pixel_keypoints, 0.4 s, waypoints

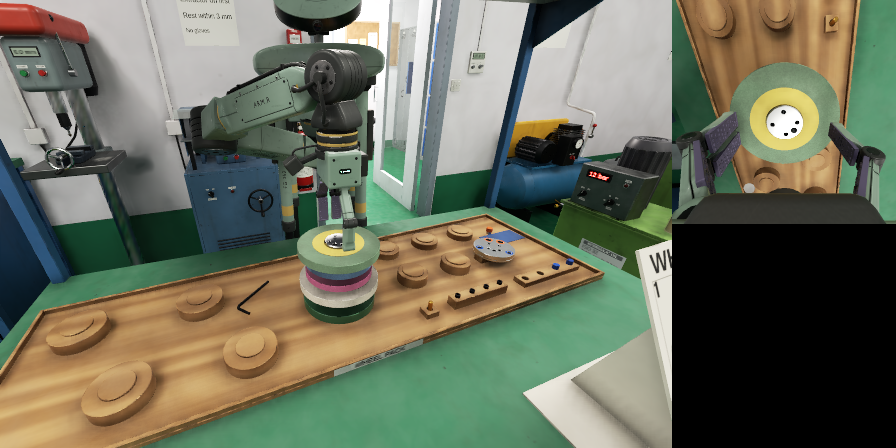R 4 11 540, 1 89 45, 27 43 -86, 108. Base. Camera 418, -1 -89 -45

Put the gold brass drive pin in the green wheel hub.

R520397473511484448528518509
